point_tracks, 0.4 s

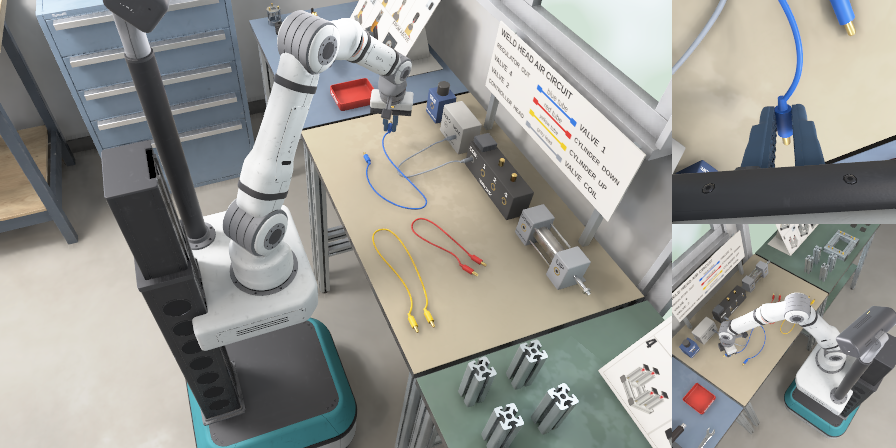R 154 -278 1538, 4 51 86, -99 -10 11, 13. Base. Camera 1059, -1 -66 -76
0: (391.1, 95.4, 1.435)
1: (394.8, 125.9, 1.536)
2: (383.4, 125.0, 1.540)
base: (0.000, 0.000, 0.000)

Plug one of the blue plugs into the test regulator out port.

0: (402.7, 75.4, 1.484)
1: (406.7, 108.3, 1.579)
2: (401.3, 105.6, 1.588)
